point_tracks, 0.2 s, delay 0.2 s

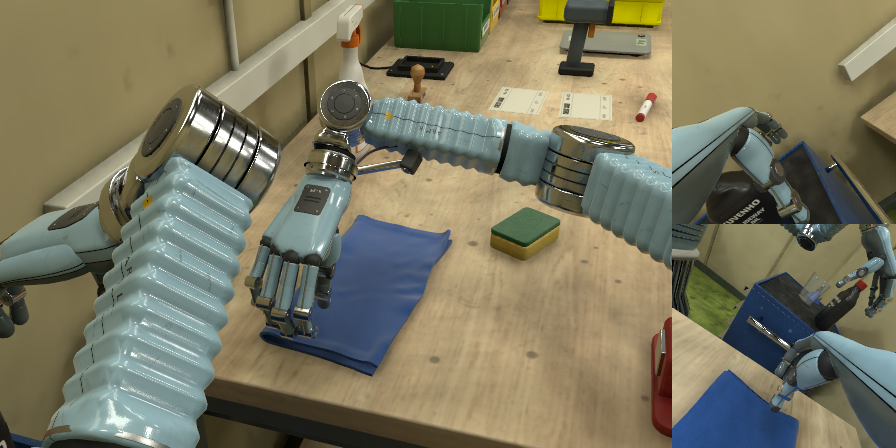R -26 104 892, 6 84 54, -41 52 -75, 36, tips 16 63 127, 25 115 127, 7 115 127, -11 116 123, -28 119 106. L -217 87 617, 4 86 50, 94 13 -31, 108, tips 16 -23 126, 25 -155 127, 6 -155 127, -11 -156 122, -28 -156 103. Camera 605, -4 -86 -50
0: (304.6, 226.4, 0.827)
1: (323.1, 296.3, 0.913)
2: (303.1, 324.7, 0.871)
3: (0.016, 0.063, 0.127)
4: (0.025, 0.115, 0.127)
5: (0.007, 0.115, 0.127)
6: (-0.011, 0.116, 0.123)
7: (-0.028, 0.119, 0.106)
10: (38.6, 201.2, 0.557)
11: (140.0, 342.6, 0.597)
12: (11.4, 315.0, 0.637)
13: (0.016, -0.023, 0.126)
14: (0.025, -0.155, 0.127)
15: (0.006, -0.155, 0.127)
16: (-0.011, -0.156, 0.122)
17: (-0.028, -0.156, 0.103)

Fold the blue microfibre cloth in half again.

0: (305.7, 232.0, 0.833)
1: (324.0, 300.9, 0.919)
2: (304.1, 329.4, 0.877)
7: (-0.027, 0.118, 0.106)
10: (37.5, 201.4, 0.557)
11: (139.1, 342.7, 0.597)
12: (10.6, 315.2, 0.637)
